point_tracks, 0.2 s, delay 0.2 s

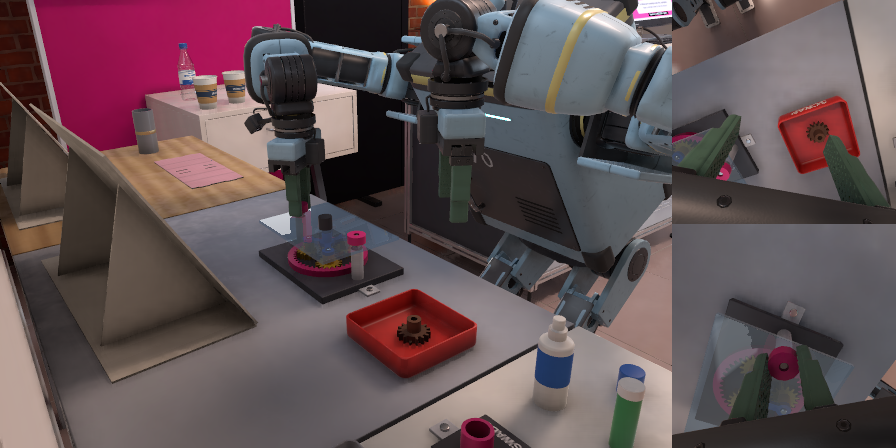R -61 -31 955, 4 93 38, 35 -37 86, 25. L 149 -31 729, 4 92 38, -2 38 -92, 80. Base. Camera 413, -4 -92 -38
0: (293.8, 134.0, 0.910)
1: (293.2, 209.2, 0.936)
2: (304.1, 200.1, 0.975)
10: (455.6, 104.4, 0.683)
11: (458.5, 212.8, 0.683)
12: (445.1, 185.9, 0.775)
base: (0.000, 0.000, 0.000)

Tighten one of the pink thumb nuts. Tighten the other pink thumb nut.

0: (293.5, 133.9, 0.911)
1: (290.4, 210.8, 0.930)
2: (306.1, 198.3, 0.983)
10: (455.0, 104.4, 0.684)
11: (458.2, 212.7, 0.684)
12: (444.8, 185.9, 0.776)
